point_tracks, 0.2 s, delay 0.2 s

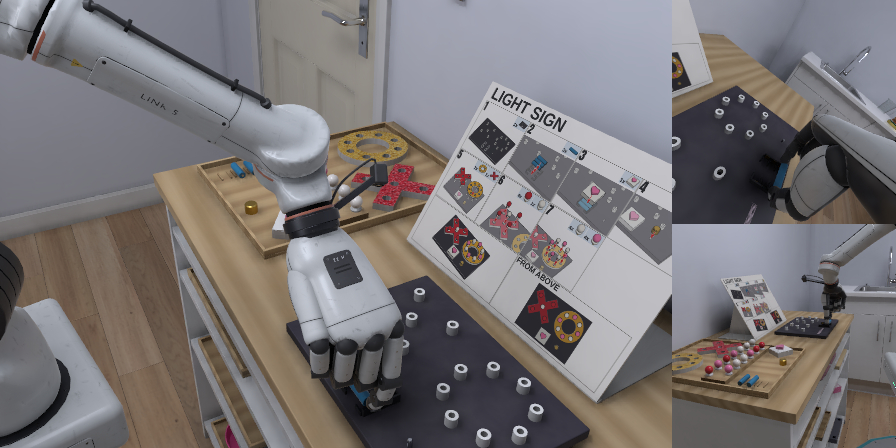R 30 189 785, 0 84 55, 48 48 -74, 26, tips 21 34 176, 21 100 178, 9 63 91, -14 60 81, -31 58 74. Base. Camera 639, 0 -84 -54
0: (362.0, 302.2, 0.719)
1: (350.5, 365.9, 0.802)
2: (369.5, 390.7, 0.768)
3: (0.021, 0.034, 0.176)
4: (0.021, 0.100, 0.178)
5: (0.009, 0.063, 0.091)
6: (-0.014, 0.060, 0.081)
7: (-0.031, 0.058, 0.074)
base: (0.000, 0.000, 0.000)

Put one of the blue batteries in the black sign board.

0: (361.9, 303.3, 0.721)
1: (353.3, 370.7, 0.798)
2: (366.3, 387.6, 0.775)
3: (0.022, 0.041, 0.175)
4: (0.022, 0.093, 0.177)
5: (0.009, 0.063, 0.092)
6: (-0.015, 0.060, 0.081)
7: (-0.030, 0.058, 0.075)
